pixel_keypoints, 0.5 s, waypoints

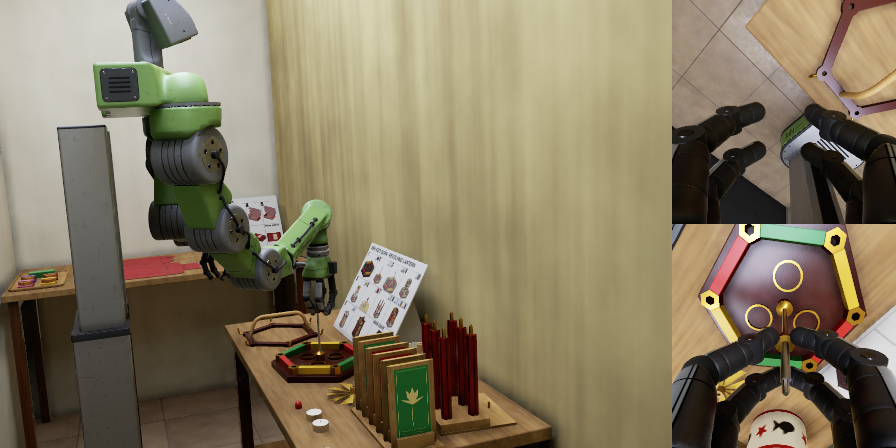R -40 231 1805, 5 99 15, 49 -15 86, 7, tips 19 -11 146, 18 13 146, -18 5 145, -18 -5 145. L -371 162 2146, 5 99 13, 89 2 -46, 30, tips 18 23 147, 18 -23 147, -18 -23 147, -18 23 147. Base. Camera 642, -6 -99 -14

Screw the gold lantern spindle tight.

R482563497482629500487627494t500512494i500481491m500484492r500516491 L381519500391575499377573501t500500500i500500500m500500500r500500500 B500500500
